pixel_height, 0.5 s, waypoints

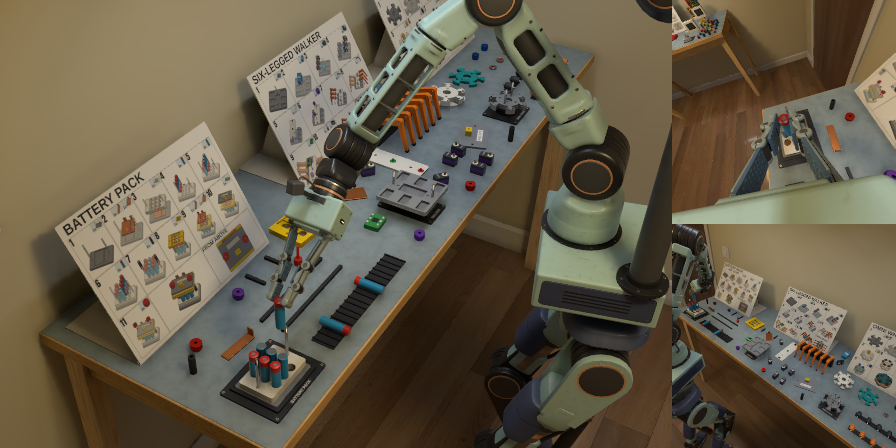R -86 988 1078, -40 63 -67, -85 2 53, 17. Base. Camera 1173, 0 61 79, 100 -1 0

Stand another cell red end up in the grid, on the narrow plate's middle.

R281324112499498503483 B500500500
